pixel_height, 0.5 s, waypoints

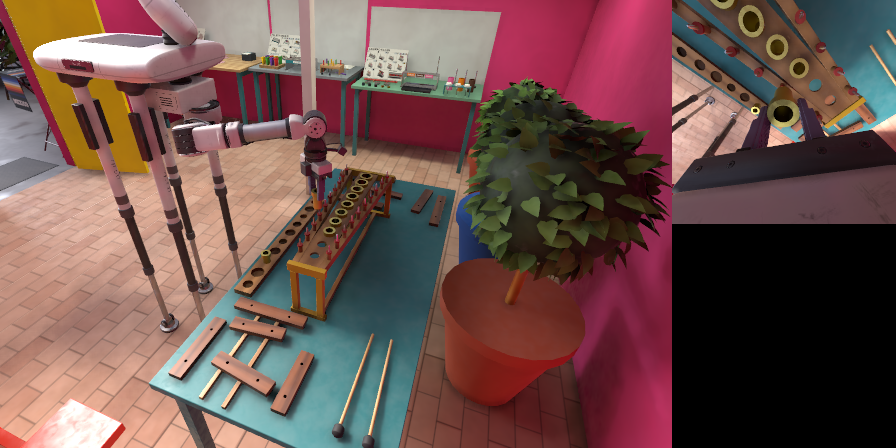R -54 578 985, 0 100 0, 56 0 -83, 38. Base. Camera 933, 1 58 82, 100 -1 0

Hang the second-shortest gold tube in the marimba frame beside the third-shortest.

R321222294499500500487 B500500500
